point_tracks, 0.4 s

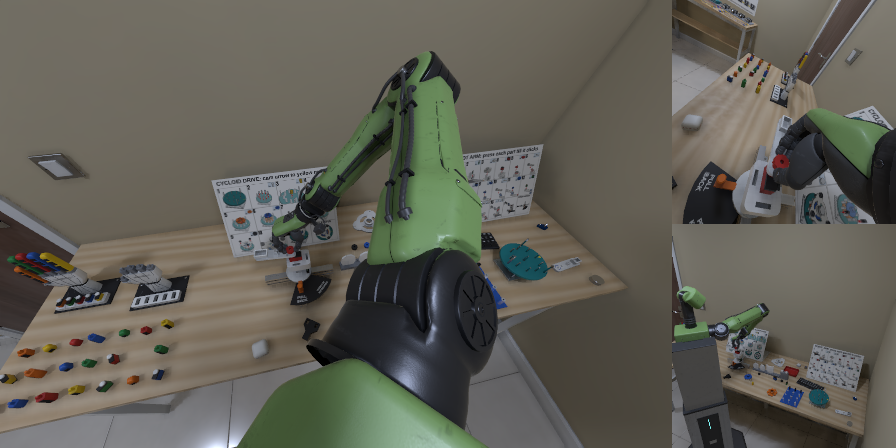R -139 73 674, -2 71 71, -100 -4 1, 17, tips 14 29 124, 23 62 125, 6 61 126, -10 41 57. Base. Head -58 50. Camera 757, 0 -64 -77
0: (282.7, 218.7, 0.589)
1: (294.8, 247.6, 0.674)
2: (282.6, 247.2, 0.674)
3: (0.014, 0.029, 0.124)
4: (0.023, 0.062, 0.125)
5: (0.006, 0.061, 0.126)
6: (-0.010, 0.041, 0.057)
base: (0.000, 0.000, 0.000)
head: (-1.011, 0.873)

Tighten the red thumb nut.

0: (282.6, 218.9, 0.589)
1: (295.7, 247.8, 0.674)
2: (281.7, 247.3, 0.675)
3: (0.014, 0.026, 0.124)
4: (0.024, 0.064, 0.125)
5: (0.006, 0.064, 0.126)
6: (-0.010, 0.041, 0.059)
